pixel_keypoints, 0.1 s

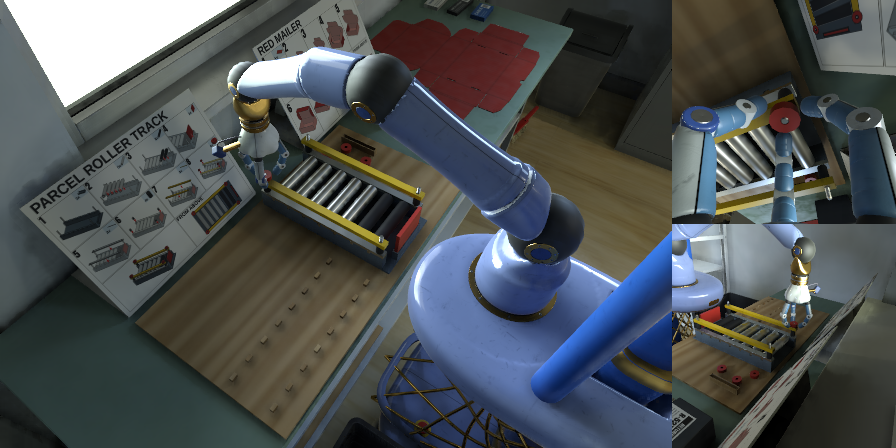R -165 -116 1075, 1 61 79, -1 -79 61, 37, tips 0 -27 147, 22 13 146, -23 13 146. Base. Camera 900, 0 -61 -79

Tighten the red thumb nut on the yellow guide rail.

R421366501435438500424412500t500500500i500500500m500500500
